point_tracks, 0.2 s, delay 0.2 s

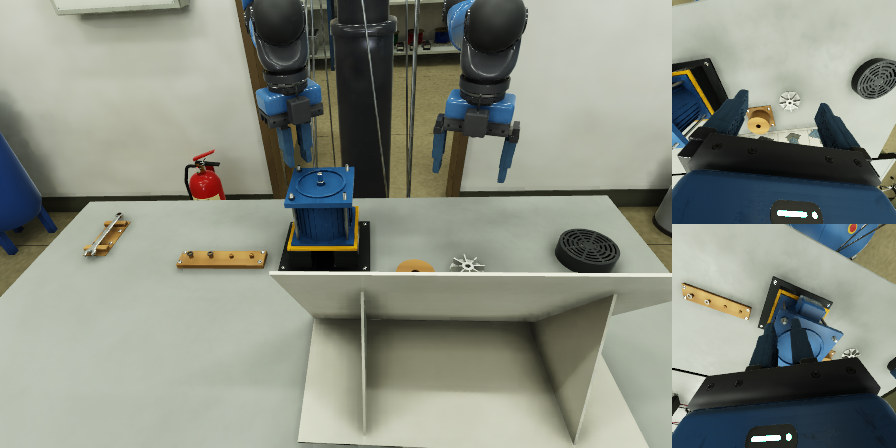R -68 -121 698, 6 78 63, 88 -34 34, 22. L 223 -94 661, 6 78 63, 92 20 -33, 94. Camera 525, -6 -78 -63
0: (287.1, 87.7, 0.623)
1: (285.4, 158.3, 0.691)
2: (307.0, 151.6, 0.706)
10: (480.4, 97.0, 0.586)
11: (504.4, 172.1, 0.642)
12: (434.0, 162.0, 0.680)

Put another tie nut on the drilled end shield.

0: (288.3, 88.3, 0.616)
1: (286.0, 159.0, 0.686)
2: (308.7, 153.4, 0.697)
10: (480.5, 97.1, 0.586)
11: (504.5, 172.3, 0.642)
12: (434.0, 162.1, 0.680)
